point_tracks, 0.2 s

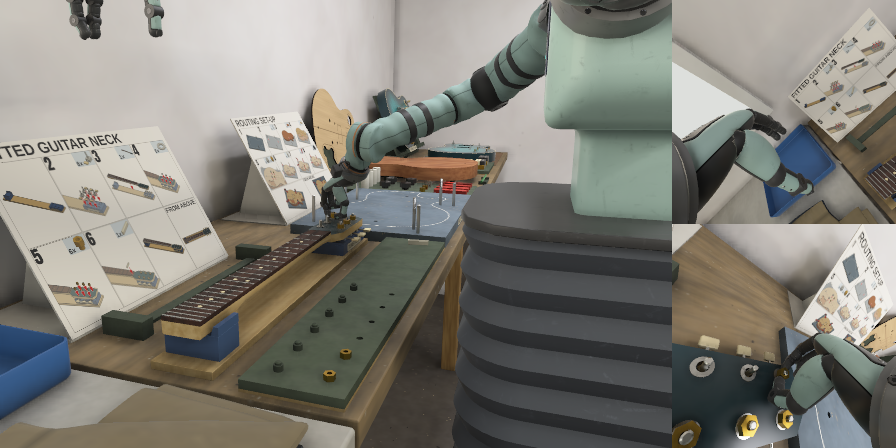R -4 -11 1246, 0 97 24, -58 -19 79, 4, tips 14 27 91, 15 50 91, 5 36 56. L -227 -209 599, 0 97 24, 94 8 -32, 70, tips 12 2 105, 18 -80 105, 3 -81 105. Base. Camera 329, 0 -97 -24
0: (333.2, 163.9, 1.217)
1: (336.3, 219.1, 1.236)
2: (330.0, 217.1, 1.255)
3: (0.014, 0.027, 0.091)
4: (0.015, 0.050, 0.091)
5: (0.005, 0.036, 0.056)
10: (110.7, -99.4, 0.570)
11: (156.7, 24.8, 0.584)
12: (87.2, 27.3, 0.613)
13: (0.012, 0.002, 0.105)
14: (0.018, -0.080, 0.105)
15: (0.003, -0.081, 0.105)
base: (0.000, 0.000, 0.000)

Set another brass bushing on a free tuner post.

0: (333.1, 164.2, 1.218)
1: (336.5, 219.5, 1.236)
2: (329.7, 217.3, 1.257)
3: (0.014, 0.026, 0.091)
4: (0.015, 0.051, 0.091)
5: (0.005, 0.037, 0.056)
10: (110.6, -99.2, 0.570)
11: (156.6, 24.9, 0.584)
12: (87.2, 27.4, 0.613)
14: (0.017, -0.080, 0.105)
